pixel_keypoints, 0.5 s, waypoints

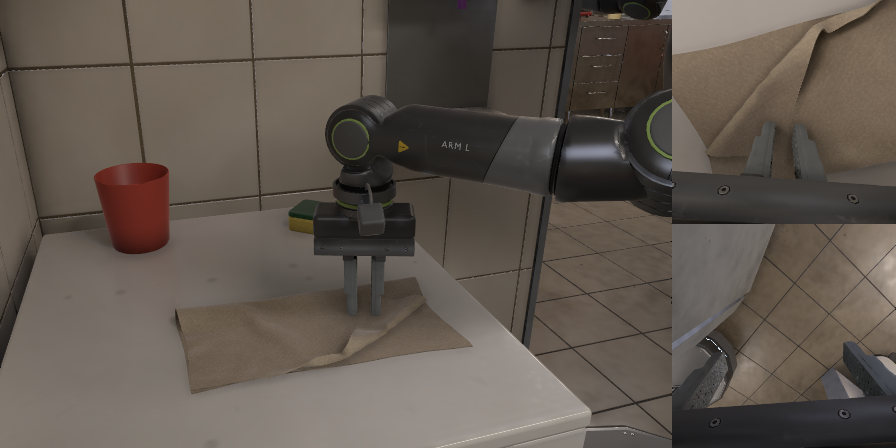R 500 -403 1613, 0 92 39, 46 -35 82, 110. L 33 94 715, 2 92 39, -100 -1 6, 16. Camera 386, 0 -92 -39

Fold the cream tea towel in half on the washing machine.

R690205500679280500689270500 L530481502510620503550621502
